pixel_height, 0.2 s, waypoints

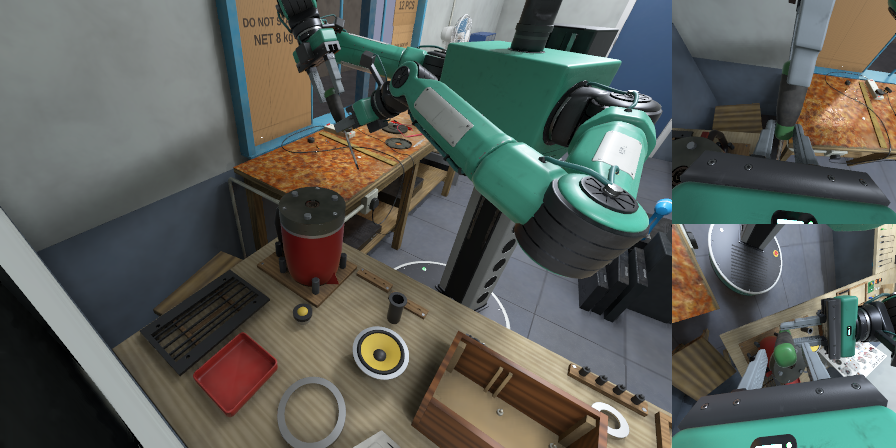R -6 197 773, 39 85 -35, 63 -52 -58, 51. L 30 261 739, -60 58 56, 68 0 73, 26. Base. Camera 602, 2 61 79, 100 -4 0

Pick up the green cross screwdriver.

R333100388500500500500 L343124341500500500474 B500500500
